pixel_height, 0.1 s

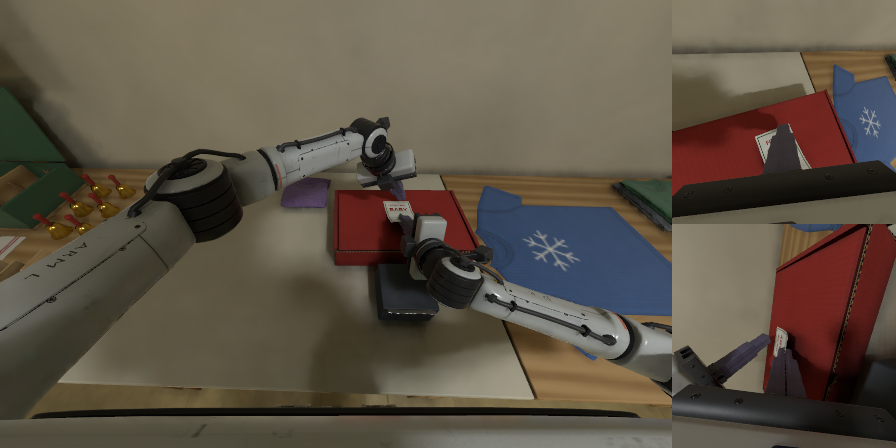R 180 440 380, 0 47 88, -1 88 -47, 0. L 184 432 471, 49 82 29, 87 -44 -22, 0. Base. Head 0 50. Camera 549, 0 77 64, 100 0 0

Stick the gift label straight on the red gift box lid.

R404220109 L400195113 B500500500 E500500
